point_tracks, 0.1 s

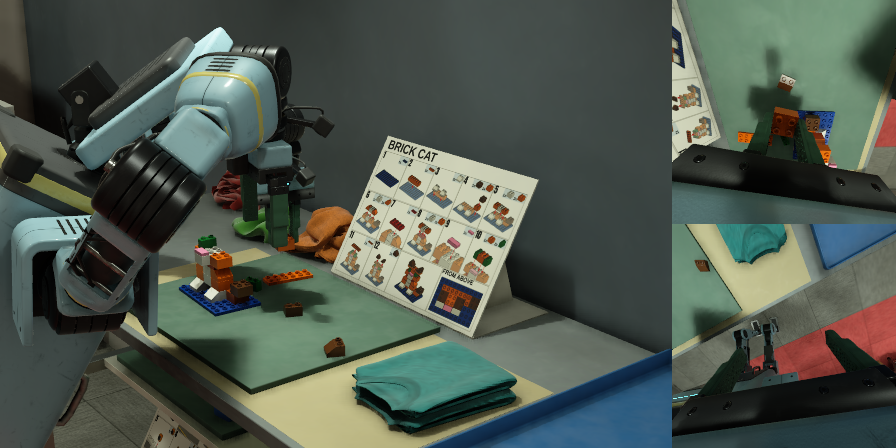R -97 1 1514, 1 95 31, 38 29 -88, 110. L -96 24 2043, 2 95 31, -93 13 -33, 31. Base. Camera 1613, -1 -95 -31
0: (260.2, 137.1, 1.476)
1: (248.4, 210.3, 1.571)
2: (279.6, 237.8, 1.457)
10: (279.9, 172.5, 2.005)
11: (269.2, 237.9, 2.034)
12: (295.6, 234.1, 2.051)
base: (0.000, 0.000, 0.000)

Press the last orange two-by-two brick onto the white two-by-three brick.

0: (260.1, 137.0, 1.476)
1: (248.3, 210.2, 1.571)
2: (279.5, 237.6, 1.457)
10: (252.5, 169.4, 2.030)
11: (249.9, 233.0, 2.063)
12: (260.0, 231.3, 2.071)
